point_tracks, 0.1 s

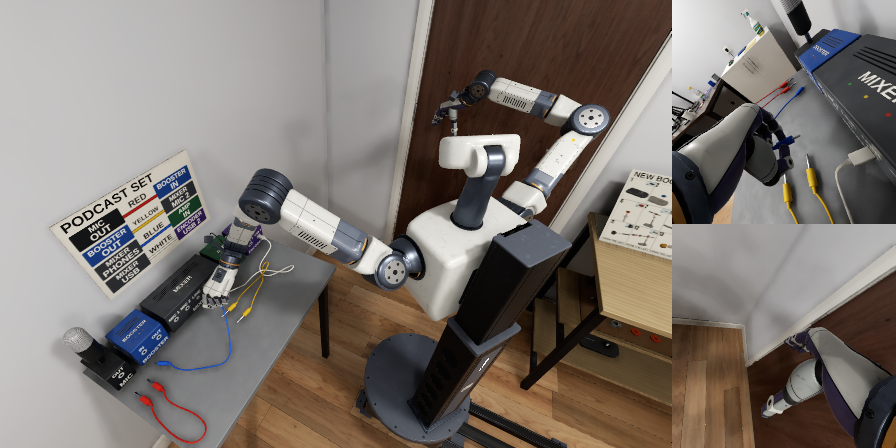R 427 -377 1234, 0 74 67, -45 -60 66, 96, tips 15 -12 123, 21 106 124, 4 106 125, -13 107 122, -28 104 102. L -374 253 994, -8 81 57, 41 -50 76, 0, tips 18 -36 105, 19 -56 107, 6 -45 63, -11 -43 56, -22 -41 51. Base. Camera 939, 0 -74 -68
0: (450.8, 96.8, 1.153)
1: (453.5, 133.6, 1.196)
2: (433.5, 121.8, 1.272)
3: (0.015, -0.012, 0.123)
4: (0.021, 0.106, 0.124)
5: (0.004, 0.106, 0.125)
6: (-0.013, 0.107, 0.122)
7: (-0.028, 0.104, 0.102)
10: (211.9, 275.6, 0.925)
11: (219.5, 300.6, 1.001)
12: (215.1, 304.9, 0.986)
13: (0.018, -0.036, 0.105)
14: (0.019, -0.056, 0.107)
15: (0.006, -0.045, 0.063)
16: (-0.011, -0.043, 0.056)
17: (-0.022, -0.041, 0.051)
base: (0.000, 0.000, 0.000)

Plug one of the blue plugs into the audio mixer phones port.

0: (450.7, 96.8, 1.153)
1: (453.4, 133.6, 1.196)
2: (433.5, 121.8, 1.272)
10: (224.1, 266.5, 0.960)
11: (229.8, 292.1, 1.034)
12: (225.7, 296.1, 1.018)
13: (0.020, -0.051, 0.096)
14: (0.022, -0.041, 0.097)
17: (-0.021, -0.040, 0.052)
